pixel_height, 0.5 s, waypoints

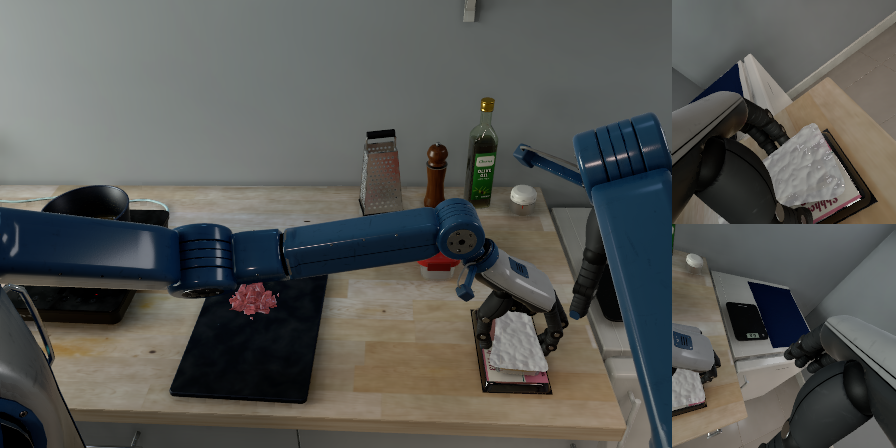R 355 569 632, 0 100 0, 76 0 65, 136, tips 21 -15 175, 30 148 177, 6 149 178, -18 150 173, -40 147 146. L 298 863 789, 0 100 0, -100 0 8, 80, tips 21 -14 177, 34 -117 178, 9 -114 178, -14 -59 84, -31 -58 76. Camera 916, -3 59 81, 100 4 0

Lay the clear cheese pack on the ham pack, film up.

R611276347500500500500t500500500 L515339057500500500504t500502500i500499500m500498500r500500500l501500501
